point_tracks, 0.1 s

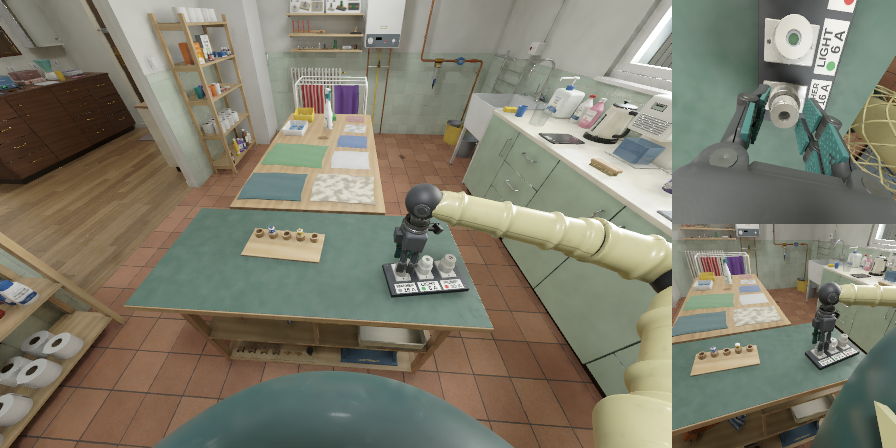R 213 115 700, 0 74 68, -10 67 -73, 45. Camera 646, 0 -73 -68
0: (412.1, 232.7, 0.619)
1: (401.9, 251.8, 0.724)
2: (404.6, 268.3, 0.676)

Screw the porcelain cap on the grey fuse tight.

0: (412.3, 233.0, 0.618)
1: (402.0, 252.1, 0.723)
2: (404.9, 268.6, 0.676)
